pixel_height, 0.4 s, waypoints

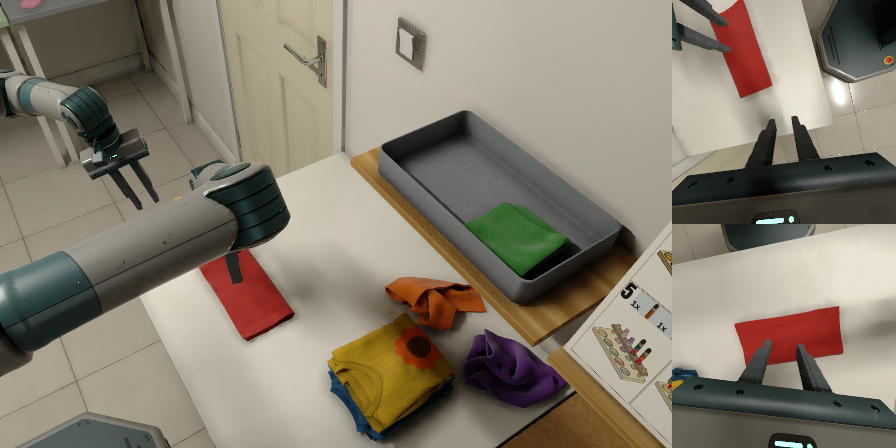R -221 1011 821, 4 100 0, -25 1 97, 46. L -428 934 958, 23 97 2, -90 22 -37, 29. Base. Camera 1115, 0 73 69, 100 0 0

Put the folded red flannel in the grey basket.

R241277042499464504500 L145199182 B500500500
